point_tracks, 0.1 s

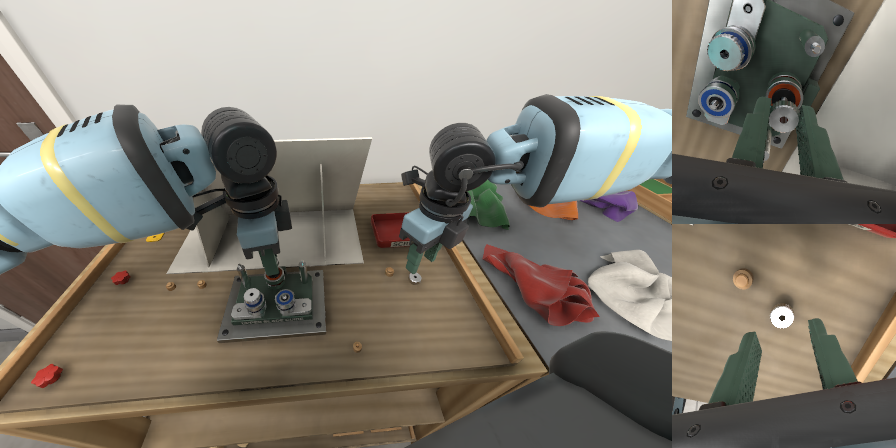R 162 68 453, 0 75 66, 82 -38 42, 41. L -113 64 417, 0 75 66, -25 -64 73, 23. Base. Camera 1289, 0 -75 -66
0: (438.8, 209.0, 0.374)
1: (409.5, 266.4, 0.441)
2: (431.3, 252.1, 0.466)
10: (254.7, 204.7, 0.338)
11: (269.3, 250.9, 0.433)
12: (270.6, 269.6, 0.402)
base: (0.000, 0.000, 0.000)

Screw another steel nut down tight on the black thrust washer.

0: (438.8, 209.0, 0.374)
1: (409.5, 266.3, 0.441)
2: (431.3, 252.1, 0.466)
10: (256.2, 210.9, 0.344)
11: (270.7, 259.6, 0.431)
12: (271.4, 268.7, 0.416)
